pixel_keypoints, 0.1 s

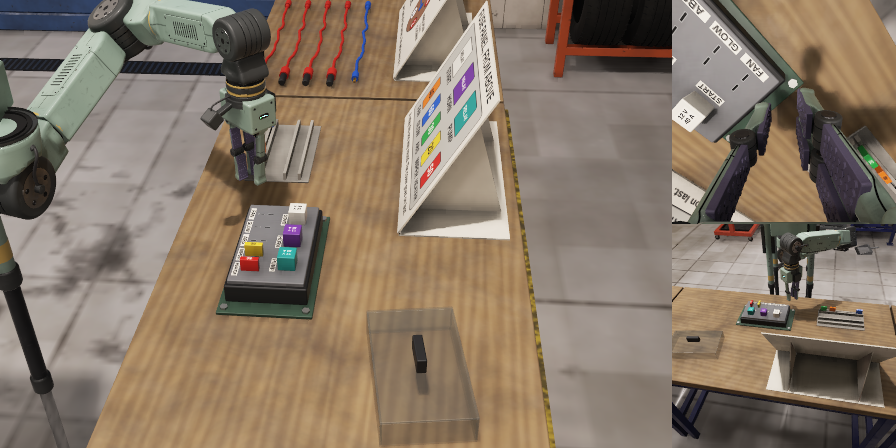R -141 -92 1472, 2 82 58, -67 -42 62, 22. Base. Camera 1757, -2 -82 -58

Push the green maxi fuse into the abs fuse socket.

R412313517426411518409400515
